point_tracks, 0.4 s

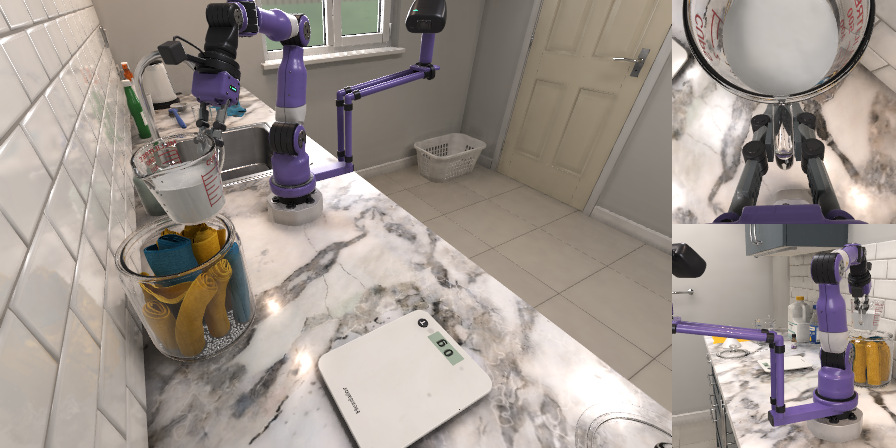R -208 -122 543, -15 99 7, -94 -17 29, 8. Camera 498, -3 -82 -58
0: (216.7, 73.0, 0.535)
1: (214.4, 148.8, 0.539)
2: (200.3, 147.1, 0.547)

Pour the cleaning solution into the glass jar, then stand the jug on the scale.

0: (219.7, 75.5, 0.542)
1: (212.3, 149.1, 0.540)
2: (202.0, 147.7, 0.546)
